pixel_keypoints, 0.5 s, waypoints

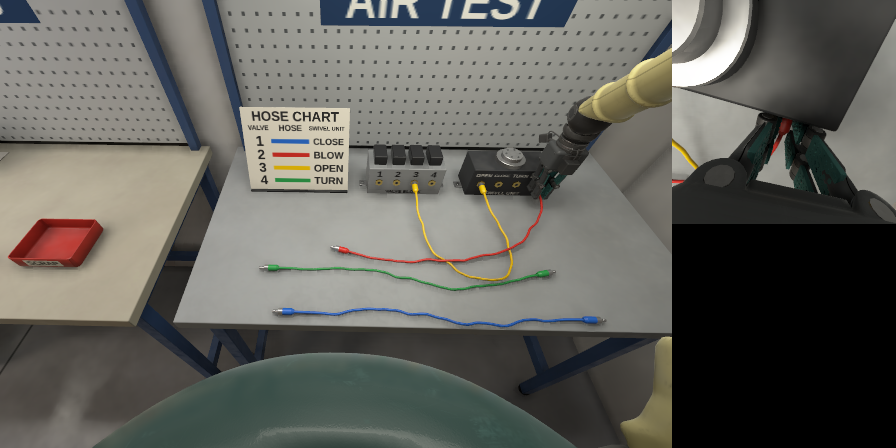R 583 -100 879, 0 64 77, 100 2 -1, 15. Base. Camera 1524, 0 -64 -77

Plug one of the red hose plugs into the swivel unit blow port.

R723394508695443509704443509 B500500500
